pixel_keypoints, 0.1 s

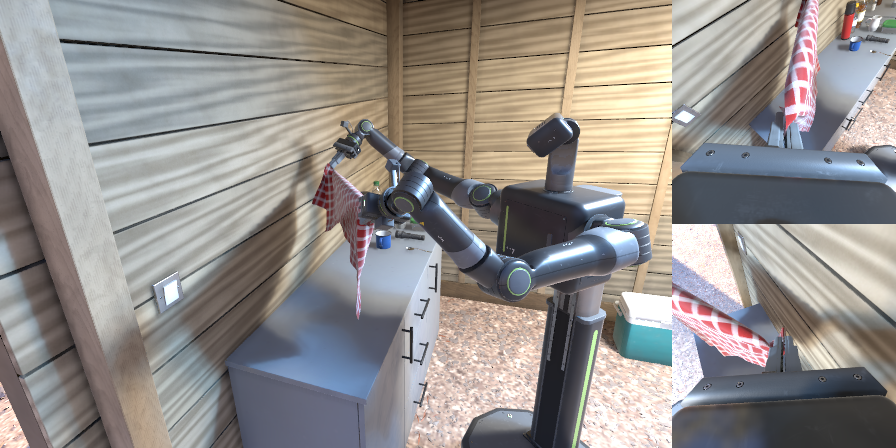R -15 -240 1533, -63 75 -21, -64 -36 68, 3. L 74 -10 943, -38 25 89, 93 16 35, 2. Camera 830, -6 -94 -34

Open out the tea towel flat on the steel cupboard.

R513381509497414507491411512 L550463500528487498523486500
